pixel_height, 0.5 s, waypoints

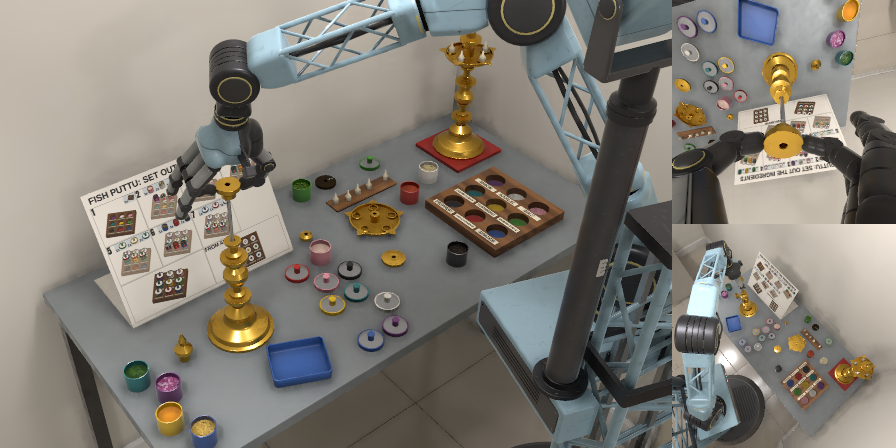R -199 915 1236, -14 97 19, -92 -5 -40, 41, tips 0 -34 158, 30 95 176, 0 30 160, -30 95 176. Base. Camera 1284, 0 63 78, 100 0 0

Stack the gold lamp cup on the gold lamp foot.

R228211315500500501485t500510496i500500500m500485494r500500500 B500500500
